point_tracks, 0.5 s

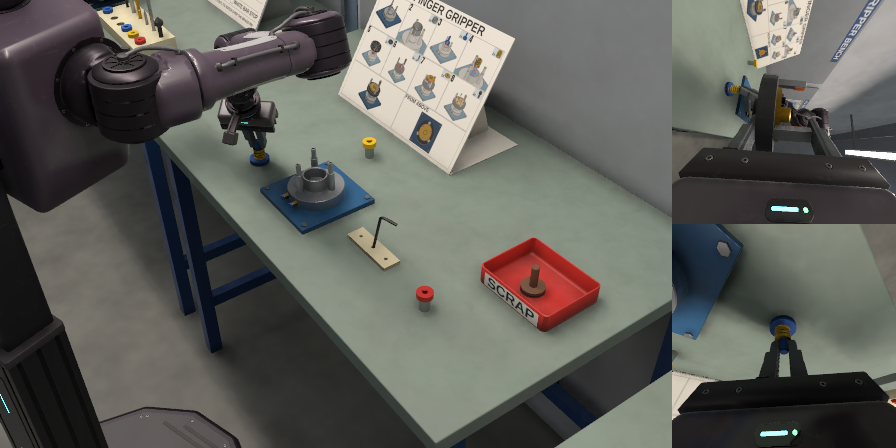R -167 -176 1679, 11 45 89, -98 -9 17, 12. L -369 -305 1663, 95 16 -26, -4 -78 -62, 68. Base. Camera 963, -4 -78 -63
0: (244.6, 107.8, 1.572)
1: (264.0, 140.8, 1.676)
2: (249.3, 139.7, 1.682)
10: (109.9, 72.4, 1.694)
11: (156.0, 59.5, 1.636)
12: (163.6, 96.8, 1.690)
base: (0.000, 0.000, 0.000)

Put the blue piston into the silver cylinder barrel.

0: (236.6, 47.7, 1.490)
1: (254.6, 86.0, 1.595)
2: (245.1, 85.4, 1.598)
10: (109.7, 72.3, 1.693)
11: (157.1, 66.8, 1.645)
12: (161.7, 87.3, 1.675)
